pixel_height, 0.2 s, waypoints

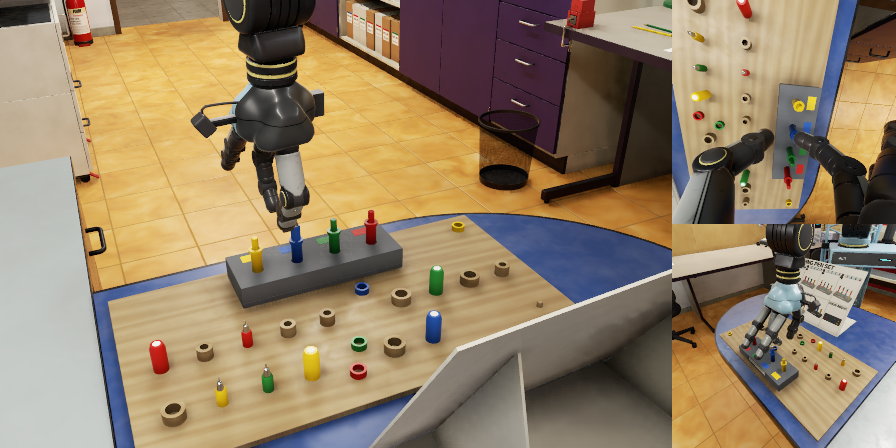R -90 409 780, -4 100 7, -42 -8 90, 25, tips 0 -25 176, 30 124 157, 0 23 178, -30 124 157. Camera 566, -2 49 87, 100 3 0

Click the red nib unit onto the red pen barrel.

R263222155500487499501t500499500i500500501m500501500r500500500
